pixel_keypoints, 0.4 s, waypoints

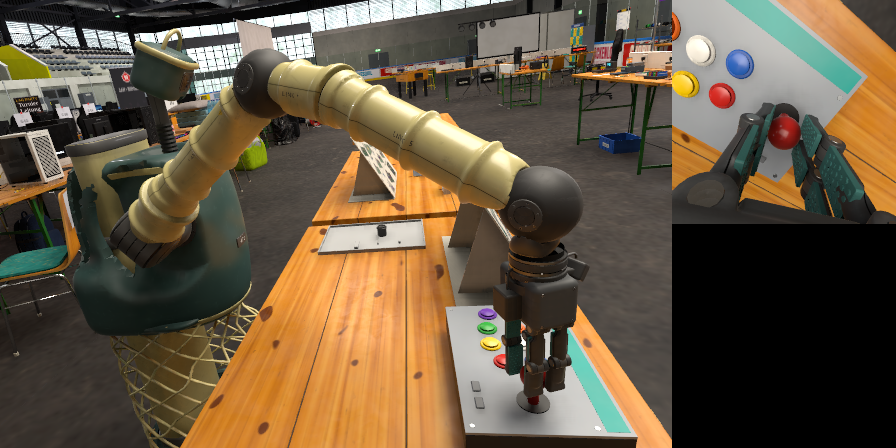R 262 192 553, 14 93 34, 16 32 -93, 31. Base. Camera 515, -13 -93 -34

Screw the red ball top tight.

R698595501682693509709738491 B500500500
